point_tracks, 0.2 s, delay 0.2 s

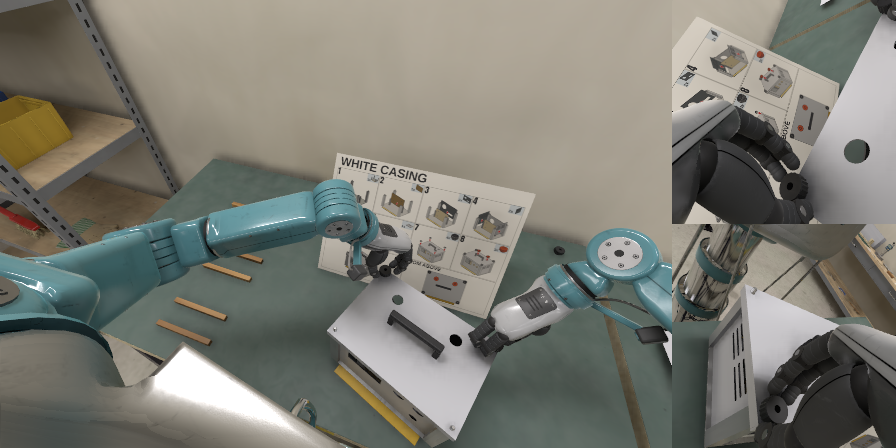R 272 201 505, 0 67 74, -98 16 -14, 27, tips 15 26 124, 24 68 126, 7 68 125. L 101 92 604, -1 68 73, -93 27 -26, 27, tips 15 -26 124, 24 -68 125, 7 -68 125. Base. Head 28 48. Camera 1514, 0 -67 -74
0: (530.4, 309.4, 0.416)
1: (508.3, 338.7, 0.509)
2: (483.2, 344.7, 0.502)
3: (0.015, 0.026, 0.124)
4: (0.024, 0.068, 0.126)
5: (0.007, 0.068, 0.125)
10: (393.9, 229.2, 0.516)
11: (374.6, 272.3, 0.598)
12: (395.3, 265.0, 0.610)
13: (0.015, -0.026, 0.124)
14: (0.024, -0.068, 0.125)
15: (0.007, -0.068, 0.125)
base: (0.000, 0.000, 0.000)
head: (0.492, 0.831)

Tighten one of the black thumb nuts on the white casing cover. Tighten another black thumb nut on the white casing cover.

0: (530.3, 308.8, 0.415)
1: (498.8, 332.9, 0.514)
2: (493.8, 351.4, 0.493)
3: (0.015, 0.030, 0.125)
4: (0.024, 0.062, 0.126)
5: (0.007, 0.062, 0.125)
10: (393.5, 228.4, 0.516)
11: (382.5, 275.1, 0.592)
12: (387.6, 260.8, 0.616)
13: (0.015, -0.030, 0.124)
14: (0.024, -0.062, 0.125)
15: (0.007, -0.062, 0.125)
